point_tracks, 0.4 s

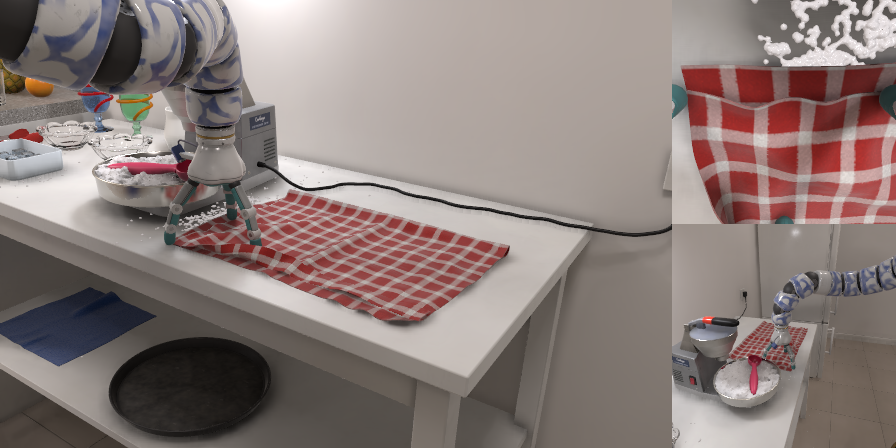R -193 11 1033, -3 92 38, 91 -13 39, 142, tips 0 -80 146, 69 40 146, -69 40 147. Camera 406, 3 -93 -36
0: (215.7, 159.6, 0.987)
1: (168.7, 236.1, 1.001)
2: (265.4, 223.3, 1.064)
3: (0.000, -0.080, 0.146)
4: (0.069, 0.040, 0.146)
5: (-0.069, 0.040, 0.147)

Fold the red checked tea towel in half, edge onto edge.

0: (215.8, 159.8, 0.987)
1: (168.7, 236.2, 1.001)
2: (265.4, 223.5, 1.064)
5: (-0.069, 0.041, 0.147)
